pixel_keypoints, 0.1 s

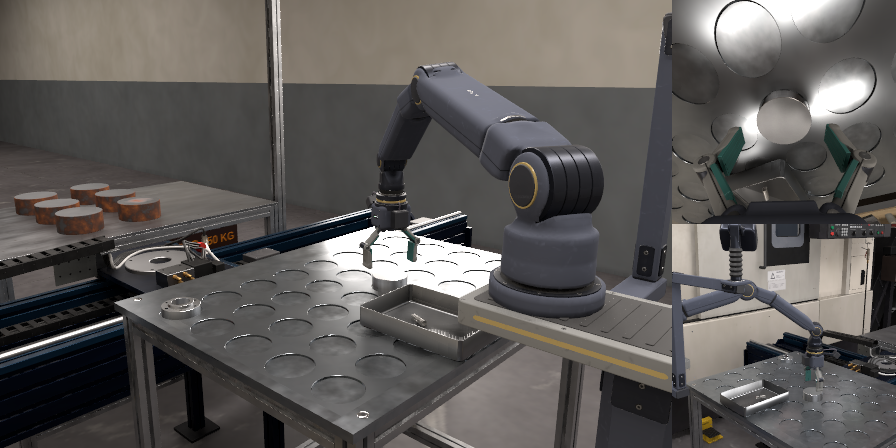R 117 87 1277, 1 97 25, 91 -11 39, 96. Camera 456, -1 -97 -25

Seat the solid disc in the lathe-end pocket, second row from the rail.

R554483501529569501576557501
